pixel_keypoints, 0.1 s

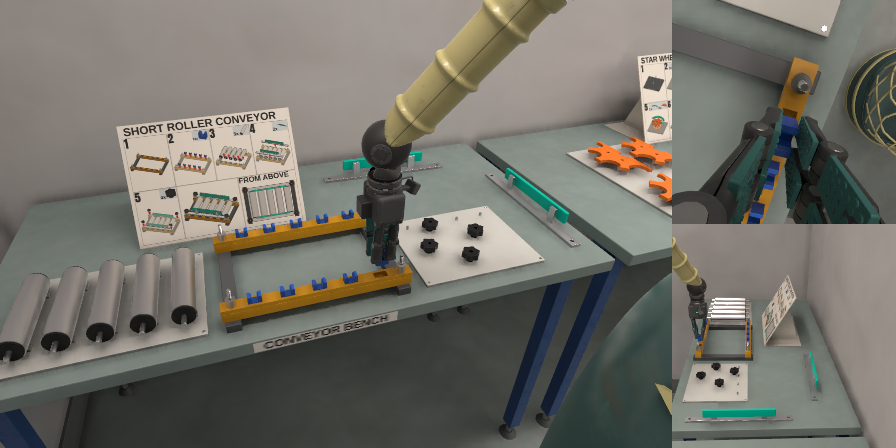R 91 53 906, 2 82 57, 29 54 -79, 15. Base. Camera 659, -2 -83 -56

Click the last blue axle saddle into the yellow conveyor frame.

R546476511541546504545555517 B500500500
